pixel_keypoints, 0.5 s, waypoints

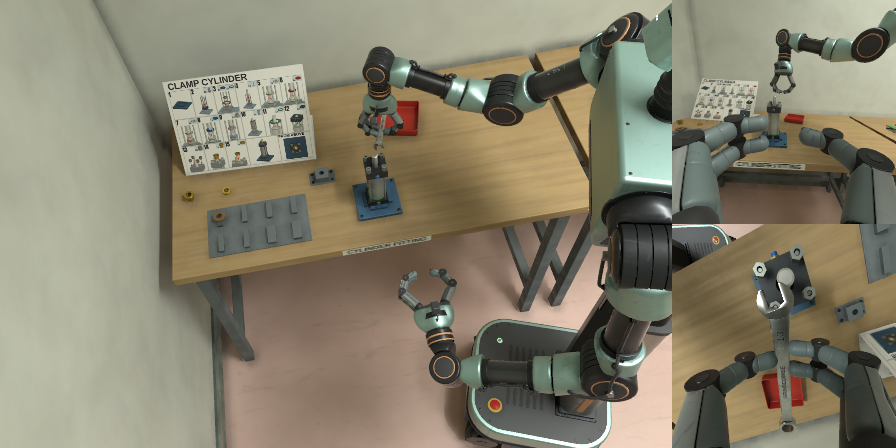R 123 -250 1642, 8 58 81, -98 -11 18, 9, tips 0 -15 129, 12 11 131, -12 11 130. L 201 110 1387, -17 -87 46, 98 -19 1, 29, tips 0 24 129, 12 -23 131, -12 -23 131. Base. Camera 2317, -9 -54 -84

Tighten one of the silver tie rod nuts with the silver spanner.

R525323495531370497525373492t500510494i500491495m500492496 L597641500594566500576571500t500500500i500501500m500500500 B500500500
